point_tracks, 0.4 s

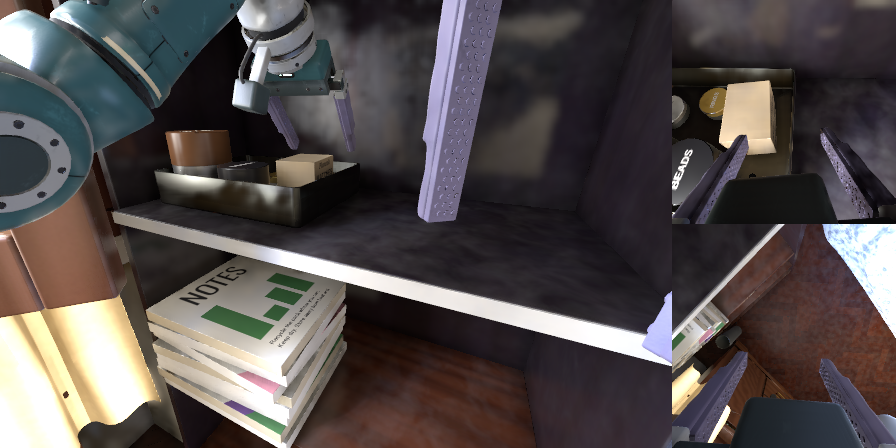R 66 2 99, -4 93 36, 32 36 -88, 80. L -23 -123 417, 20 41 89, 96 11 -27, 80. Camera 148, 0 -93 -36
0: (694.3, -327.2, 0.056)
1: (433.4, 192.6, 0.143)
2: (750.4, 325.2, 0.055)
10: (292.6, 66.7, 0.310)
11: (352.5, 141.1, 0.403)
12: (289.2, 139.2, 0.430)

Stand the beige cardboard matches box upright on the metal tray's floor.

0: (694.7, -328.2, 0.056)
1: (433.3, 192.5, 0.143)
2: (749.8, 325.5, 0.055)
10: (305.3, 61.2, 0.283)
11: (366.7, 143.3, 0.375)
12: (298.0, 141.7, 0.402)
